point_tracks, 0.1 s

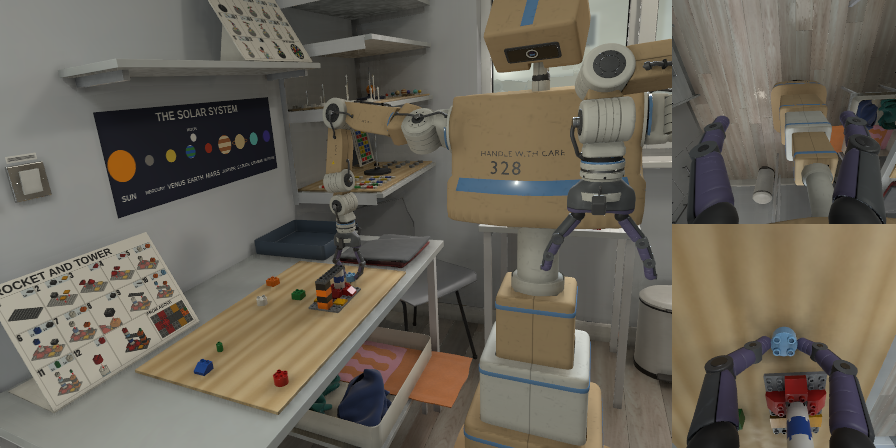R 46 162 1475, 10 96 27, 85 6 -53, 28, tips 0 -23 146, 0 22 147. L 426 70 746, 10 96 27, -88 -5 48, 126, tips 0 75 146, 0 -74 147. Base. Camera 591, -10 -96 -27
0: (346.0, 237.9, 1.442)
1: (343.0, 272.2, 1.487)
2: (355.8, 274.0, 1.462)
3: (0.000, -0.023, 0.146)
4: (0.000, 0.022, 0.147)
10: (599.5, 194.5, 0.713)
11: (546.3, 262.0, 0.781)
12: (649.1, 270.1, 0.711)
13: (0.000, 0.075, 0.146)
14: (0.000, -0.074, 0.147)
base: (0.000, 0.000, 0.000)

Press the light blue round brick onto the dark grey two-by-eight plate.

0: (346.0, 238.0, 1.442)
1: (345.0, 272.6, 1.483)
2: (353.6, 273.8, 1.466)
3: (0.000, -0.014, 0.143)
4: (0.000, 0.010, 0.142)
10: (599.4, 194.5, 0.713)
11: (546.2, 262.0, 0.781)
12: (649.1, 270.1, 0.711)
